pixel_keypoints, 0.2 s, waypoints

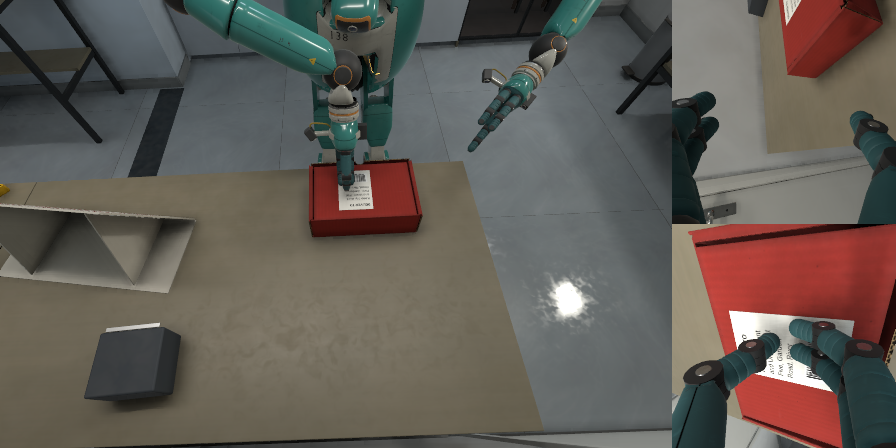R 23 -97 753, 5 80 60, -2 -60 80, 7, tips 0 -12 145, 12 12 147, -12 12 147. L 315 -195 718, -63 78 -1, 16 15 98, 112, tips 0 66 146, 12 -64 147, -12 -64 147. Base. Camera 1491, -4 -51 -86

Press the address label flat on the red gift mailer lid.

R507372489509453486508441494t500500500i500502501m500502501 L678302499635384508654343489t500507500i500491500m500492500 B500500500
